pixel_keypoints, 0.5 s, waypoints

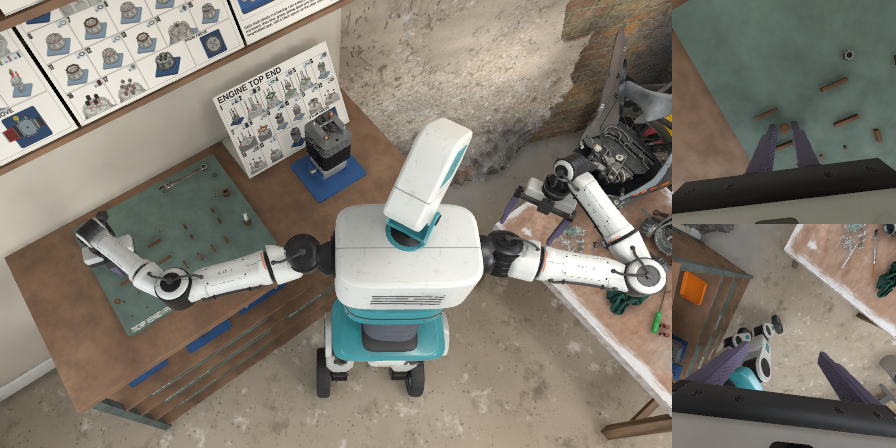R 545 15 1443, -12 60 79, 87 44 -20, 128. L -633 139 1532, -2 45 89, 94 -30 17, 28. Base. Camera 1465, 2 -45 -89

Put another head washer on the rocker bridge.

R707467500 L277543500296565499289568502 B500500500
